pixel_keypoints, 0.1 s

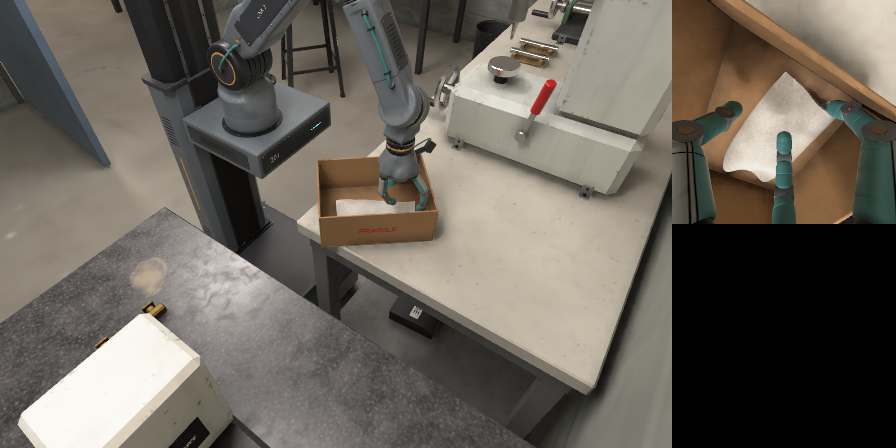R 141 -60 1025, 3 68 73, 5 73 -68, 69, tips 0 -60 146, 53 31 147, -5 3 146. Camera 771, -3 -68 -73

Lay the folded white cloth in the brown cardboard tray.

R561406504555447501559483506t500500500i499500500m500500500
